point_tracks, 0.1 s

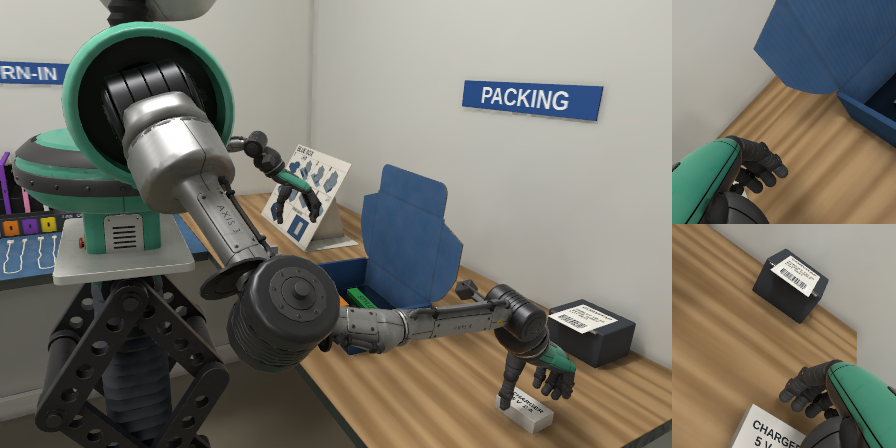R 305 273 778, -7 91 40, 85 -15 50, 72, tips 15 3 124, 21 90 126, 4 90 126, -13 91 122, -28 92 108. L -104 -15 1275, -4 95 30, -97 4 -26, 73, tips 15 -3 125, 21 -91 125, 4 -91 126, -12 -91 122, -27 -93 108. Base. Camera 524, 4 -95 -30
0: (540.5, 330.3, 0.730)
1: (503.7, 400.9, 0.755)
2: (541.1, 382.3, 0.800)
3: (0.015, 0.003, 0.124)
4: (0.021, 0.090, 0.126)
5: (0.004, 0.090, 0.126)
6: (-0.013, 0.091, 0.122)
7: (-0.028, 0.092, 0.108)
10: (296.6, 172.9, 1.239)
11: (278.6, 218.0, 1.263)
12: (313.1, 216.5, 1.287)
13: (0.015, -0.003, 0.125)
14: (0.021, -0.091, 0.125)
15: (0.004, -0.091, 0.126)
16: (-0.012, -0.091, 0.122)
17: (-0.027, -0.093, 0.108)
base: (0.000, 0.000, 0.000)

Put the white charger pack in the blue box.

0: (537.5, 341.8, 0.737)
1: (502.6, 410.7, 0.763)
2: (537.5, 392.9, 0.806)
3: (0.015, 0.008, 0.124)
4: (0.021, 0.086, 0.126)
5: (0.004, 0.085, 0.126)
6: (-0.013, 0.087, 0.122)
7: (-0.028, 0.087, 0.109)
10: (296.5, 172.9, 1.239)
11: (278.5, 218.0, 1.263)
12: (313.1, 216.5, 1.287)
13: (0.015, -0.004, 0.125)
16: (-0.012, -0.092, 0.122)
